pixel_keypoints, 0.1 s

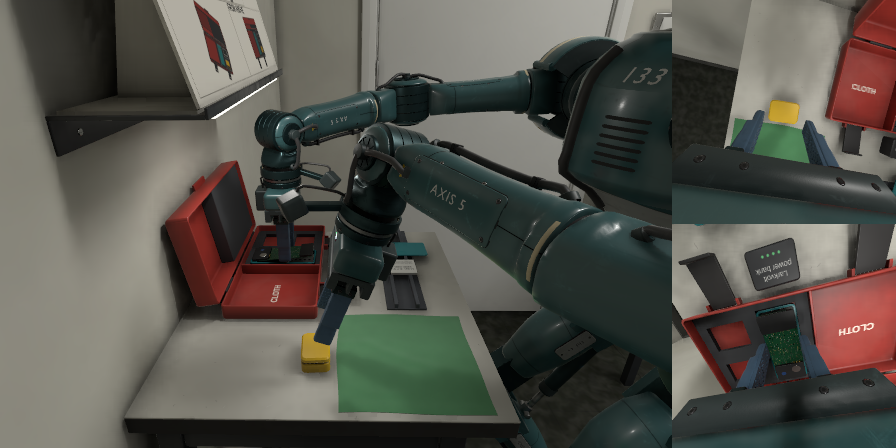R -88 42 742, 1 91 42, -2 42 -91, 43. L -12 111 501, -33 85 40, 2 -42 91, 54. Base. Camera 378, -1 -91 -42

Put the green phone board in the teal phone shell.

R446441501452525496448546507 B500500500
